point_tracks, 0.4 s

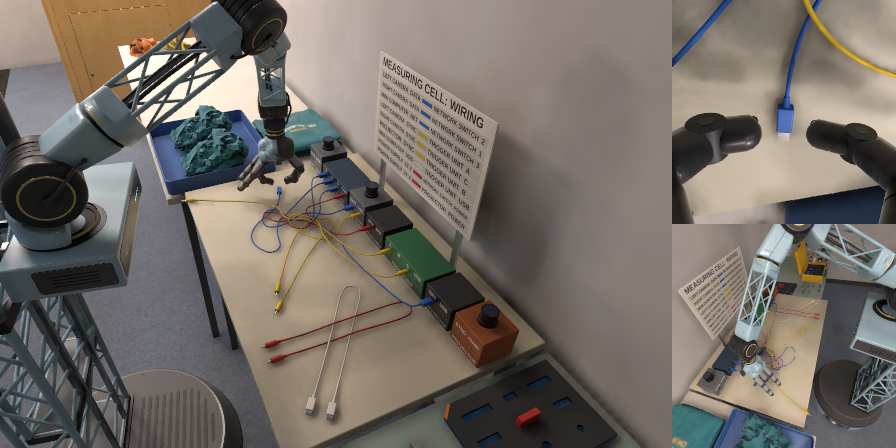R -188 -136 1562, -1 78 62, -99 7 -10, 32, tips 0 -29 158, 30 123 159, 0 27 160, -30 123 159. Base. Camera 909, 1 -79 -62
0: (275.6, 150.0, 1.487)
1: (286.1, 181.4, 1.565)
2: (270.3, 182.3, 1.560)
3: (0.000, -0.029, 0.158)
4: (0.030, 0.123, 0.159)
5: (0.000, 0.027, 0.160)
6: (-0.030, 0.123, 0.159)
base: (0.000, 0.000, 0.000)

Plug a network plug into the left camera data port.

0: (275.7, 151.5, 1.490)
1: (285.2, 182.8, 1.567)
2: (271.3, 183.6, 1.562)
3: (0.000, -0.023, 0.158)
4: (0.030, 0.125, 0.157)
5: (0.000, 0.023, 0.160)
6: (-0.030, 0.125, 0.157)
